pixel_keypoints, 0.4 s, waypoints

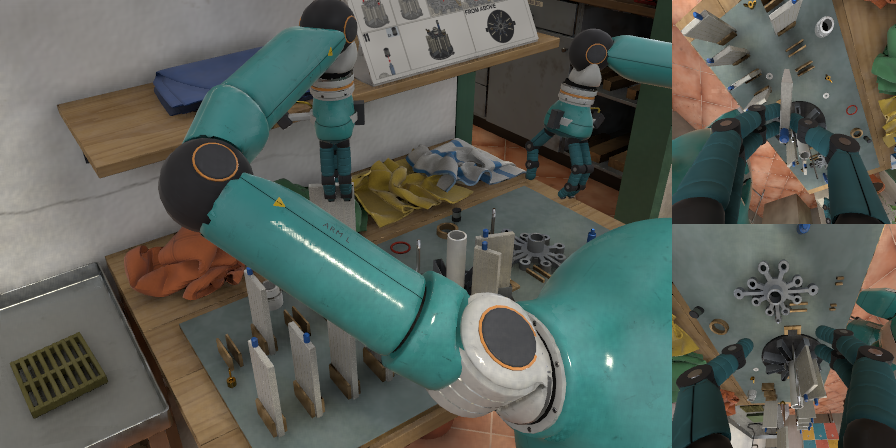R 390 -79 1145, -16 90 41, 51 43 -75, 69, tips 0 -44 146, 12 42 147, -12 43 146. L 4 -52 920, 6 85 53, 3 -53 85, 4, tips 0 12 145, 12 -9 146, -12 -9 147. Base. Camera 753, -6 -85 -53

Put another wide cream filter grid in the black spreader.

R731340500692420502731449498t500500500i500501500 L544334476542446474549455479t500476487i500518491m500519491
